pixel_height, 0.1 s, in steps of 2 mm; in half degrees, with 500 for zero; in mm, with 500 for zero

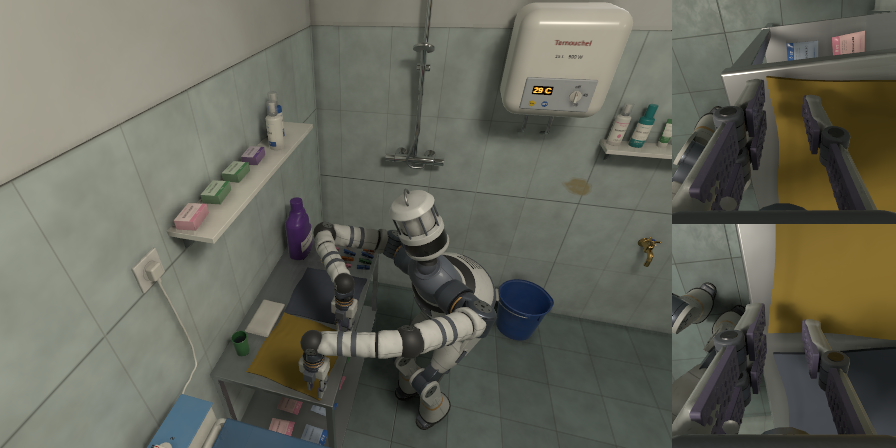R -3 1138 913, -2 100 0, -93 -2 37, 29. L -97 1138 683, -1 100 1, -93 -2 38, 29. Camera 1895, -2 59 81, 100 3 0

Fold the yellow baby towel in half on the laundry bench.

R344331369 L316389369
